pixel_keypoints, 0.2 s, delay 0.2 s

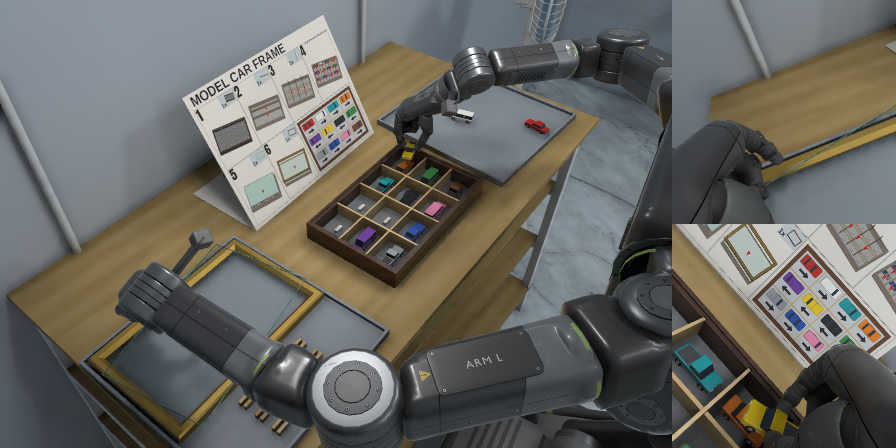R 165 -174 1285, 1 71 71, -93 -26 27, 5, tips 15 33 124, 15 62 125, 7 45 63, -10 43 56, -22 42 51. L -269 136 960, 19 49 85, 82 39 -41, 55, tips 15 1 124, 15 -94 125, 6 -44 74, -10 -40 66, -22 -39 60. Base. Camera 868, -1 -71 -71

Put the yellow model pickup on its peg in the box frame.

R560361433560434437552429438t501513496i502487496m500500500r500499500l501500500 L301578500351637501321608499t500500500i500500500m500500499r500500500l500500500 B500500500
